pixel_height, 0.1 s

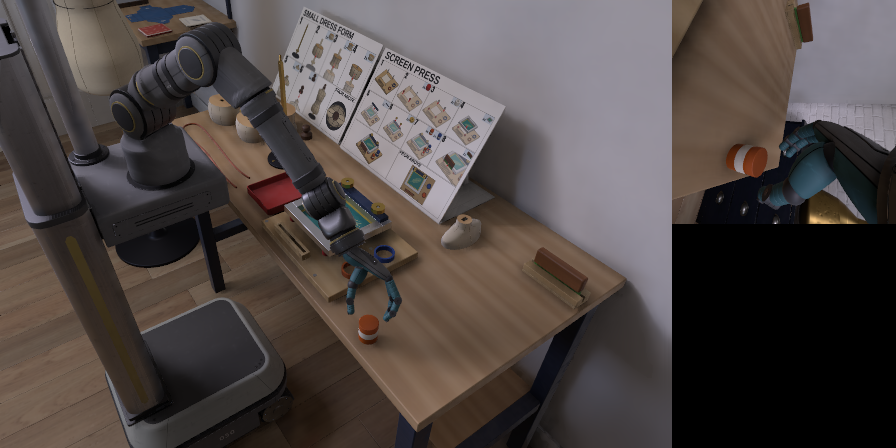R 57 690 582, -13 79 -60, 98 0 -21, 52, tips 12 7 105, 18 72 105, 4 72 105. Base. Camera 762, 0 64 77, 100 0 0

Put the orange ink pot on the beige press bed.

R368317050500500500499t501501500i500498500m500498500 B500500500
